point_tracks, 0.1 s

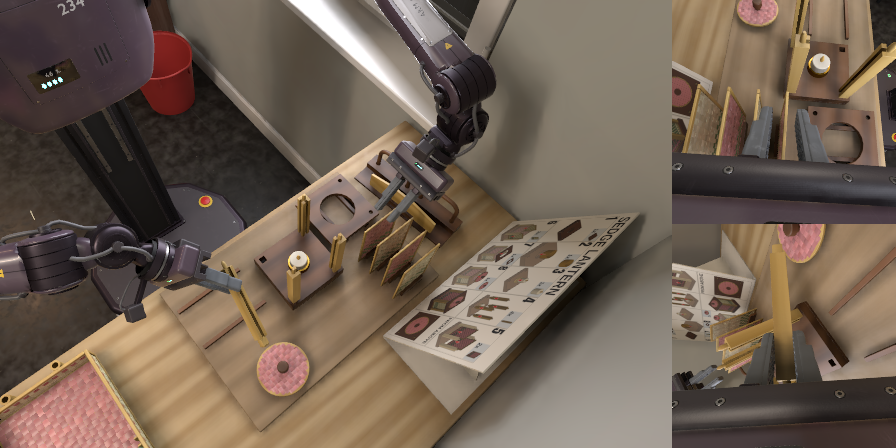R -186 108 822, 72 36 58, -68 25 69, 17. L 96 -26 875, -56 72 42, -65 -69 31, 22. Base. Camera 943, 7 -46 -89
0: (164.9, 263.0, 0.752)
1: (234.7, 282.9, 0.809)
2: (223.6, 286.2, 0.835)
10: (427.8, 159.3, 0.825)
11: (378.8, 201.4, 0.882)
12: (394.4, 216.9, 0.868)
base: (0.000, 0.000, 0.000)

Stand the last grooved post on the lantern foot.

0: (168.7, 256.8, 0.748)
1: (235.5, 275.7, 0.816)
2: (229.5, 276.0, 0.830)
10: (427.8, 159.1, 0.825)
11: (378.8, 201.2, 0.882)
12: (394.4, 216.7, 0.869)
